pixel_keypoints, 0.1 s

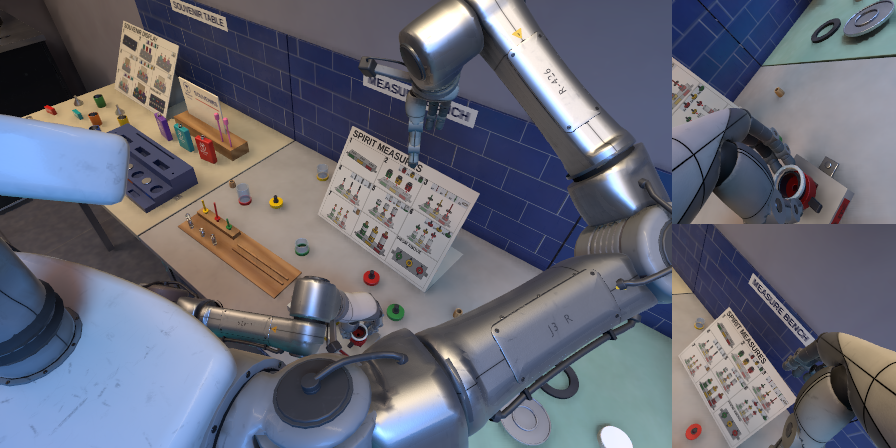R 143 -149 692, -1 70 72, 35 -67 65, 104, tips 9 -10 133, 25 112 135, 7 113 135, -11 113 131. L 54 246 910, -4 63 78, -91 30 -29, 34, tips 14 -23 134, 26 -73 136, 8 -74 135, -11 -47 60. Base. Camera 892, 1 -70 -72

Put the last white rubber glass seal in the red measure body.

R592274500t500500500 L527618505514661506529651501t498483496i498510498m500506499r500500500 B500500500
